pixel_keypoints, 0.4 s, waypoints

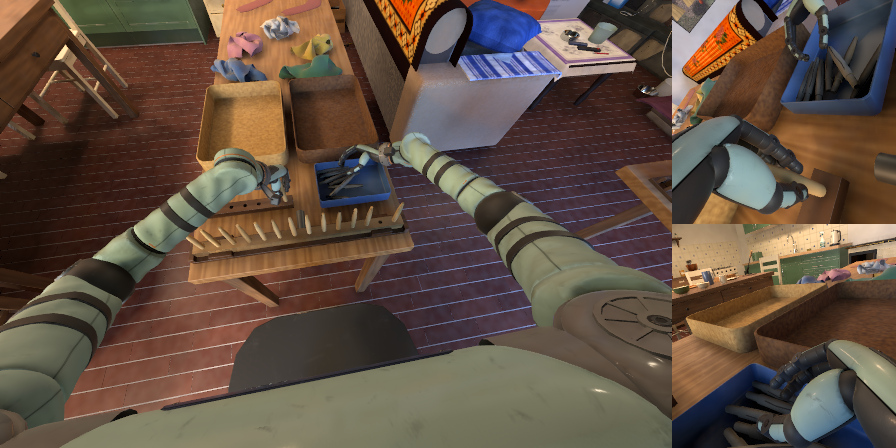R 29 -175 696, -74 60 32, -47 -79 40, 25, tips 12 21 104, 21 58 106, 5 58 105. L -151 -95 633, -3 46 89, -38 82 -43, 7, tips 13 -28 105, 20 -47 106, 5 -48 106. Base. Camera 594, 2 -46 -89

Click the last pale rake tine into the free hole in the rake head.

R540367479514419479505401485t500499500i500501500m501500500 L435398476444448483446440477t502484494i498507497m500506496 B500499500
